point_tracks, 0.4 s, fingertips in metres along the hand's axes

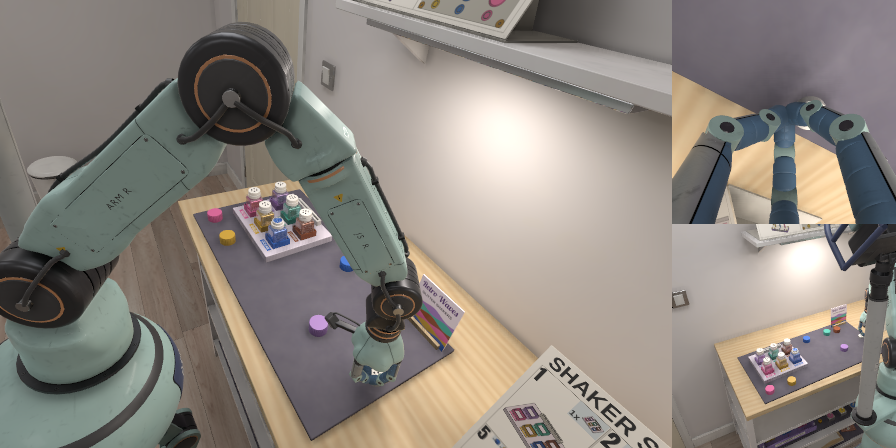R 62 293 688, -11 79 60, 81 -28 52, 0, tips 0 -3 146, 7 5 147, -7 5 147. Base. Camera 685, 10 -79 -60
0: (378.3, 338.1, 0.616)
1: (363.0, 378.0, 0.683)
2: (371.0, 372.8, 0.693)
3 thumb: (0.000, -0.003, 0.146)
4 index: (0.007, 0.005, 0.147)
5 middle: (-0.007, 0.005, 0.147)
base: (0.000, 0.000, 0.000)

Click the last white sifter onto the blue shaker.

0: (391.2, 326.3, 0.627)
1: (368.4, 371.8, 0.684)
2: (388.4, 357.7, 0.713)
3 thumb: (0.000, -0.030, 0.148)
4 index: (0.026, 0.016, 0.146)
5 middle: (-0.026, 0.015, 0.147)
